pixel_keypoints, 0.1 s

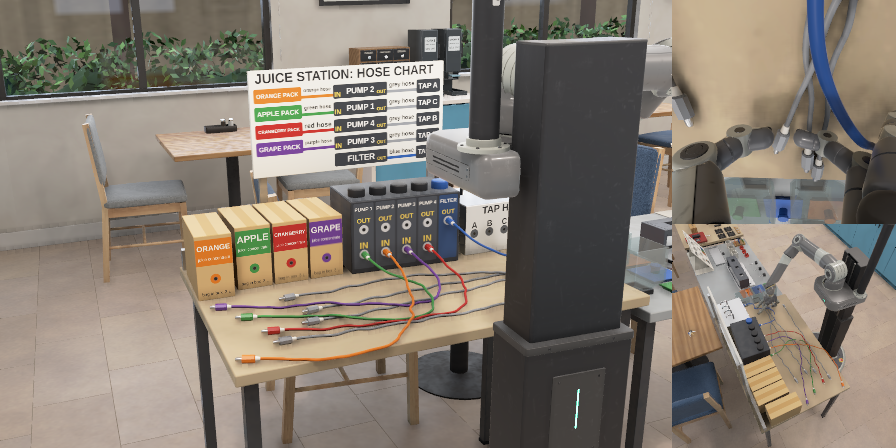R 600 122 1953, 13 95 28, -28 -24 93, 22, tips 0 -24 158, 30 122 159, 0 21 160, -30 124 157. Base. Camera 1508, -2 -96 -29

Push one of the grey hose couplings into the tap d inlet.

R720510498726577500716567503t500500500i500503497m500500500r500501500
